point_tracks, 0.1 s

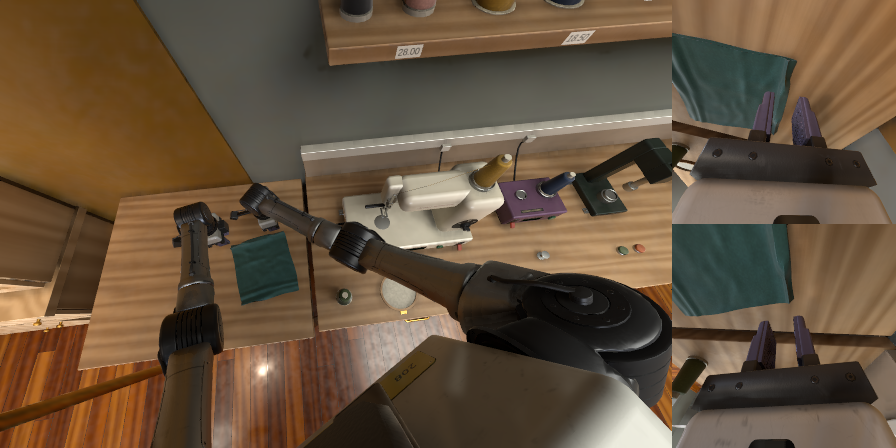R -230 -2 814, 1 41 91, -31 -87 39, 25. L -402 51 795, 1 41 91, -32 -86 39, 25. Base. Head -34 69. Camera 879, 0 -36 -93
0: (261.6, 207.0, 0.704)
1: (273.1, 228.0, 0.805)
2: (270.6, 217.2, 0.823)
10: (203.3, 223.4, 0.686)
11: (221.1, 231.7, 0.804)
12: (222.6, 243.0, 0.786)
base: (0.000, 0.000, 0.000)
head: (-0.595, 1.200)

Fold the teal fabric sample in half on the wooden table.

0: (261.8, 207.3, 0.706)
1: (273.3, 228.2, 0.807)
2: (270.7, 217.4, 0.825)
10: (203.6, 223.7, 0.688)
11: (221.4, 231.9, 0.806)
12: (222.9, 243.2, 0.788)
